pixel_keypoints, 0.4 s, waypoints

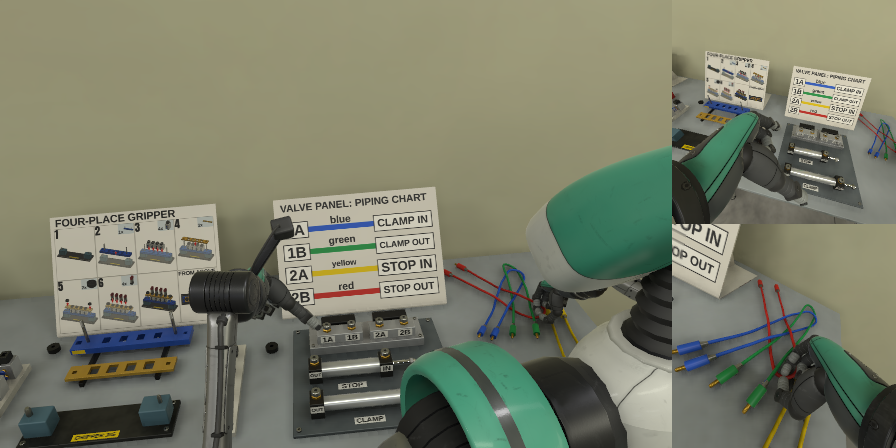R 486 225 1256, -21 88 42, -10 -45 89, 0, tips 17 37 107, 19 53 109, 6 45 63, -10 42 56, -22 42 51. L -65 126 820, 59 49 65, 55 35 -76, 72, tips 15 12 123, 15 -106 124, 6 -44 74, -10 -40 67, -21 -39 60. Base. Camera 1673, -6 -89 -45

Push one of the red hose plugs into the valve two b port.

R717536489t501506497i501496498m500500502r500500502l501499502 L404570500t500500500i500500500m500500500r500500500l500500500
